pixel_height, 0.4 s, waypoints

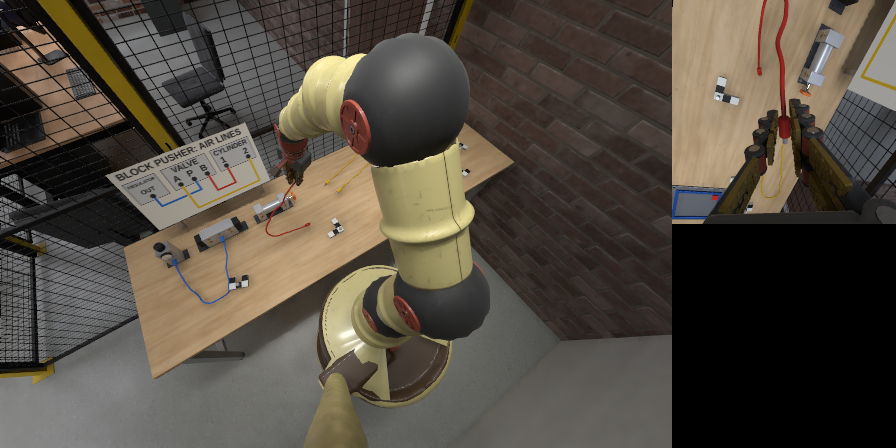R -138 671 535, -13 97 20, -81 -21 54, 13. Base. Camera 1035, 0 88 47, 100 0 0

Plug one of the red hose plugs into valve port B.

R275197302504449496493 B500500500
